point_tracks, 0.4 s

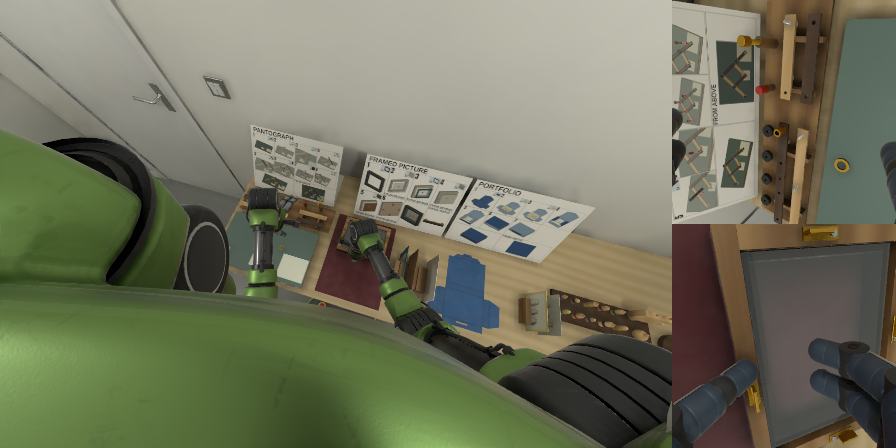R 95 99 992, 11 5 99, 30 -95 1, 34, tips 0 -26 146, 12 25 146, -12 25 146. L -183 -29 890, 18 -13 98, -28 94 18, 126, tips 0 75 145, 12 -74 147, -12 -74 147. Base. Camera 1017, 0 -39 -92
0: (356.8, 247.8, 0.873)
1: (355.4, 252.2, 0.991)
2: (359.1, 240.2, 0.992)
3: (0.000, -0.026, 0.146)
4: (0.012, 0.025, 0.146)
5: (-0.012, 0.025, 0.146)
10: (273.8, 218.9, 0.773)
11: (282.9, 233.2, 0.902)
12: (292.1, 197.1, 0.877)
13: (0.000, 0.075, 0.145)
14: (0.012, -0.074, 0.147)
15: (-0.012, -0.074, 0.147)
base: (0.000, 0.000, 0.000)

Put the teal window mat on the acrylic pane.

0: (356.9, 248.3, 0.862)
1: (355.5, 252.7, 0.980)
2: (359.3, 240.6, 0.981)
10: (273.8, 219.0, 0.772)
11: (282.9, 233.3, 0.902)
12: (292.1, 197.2, 0.876)
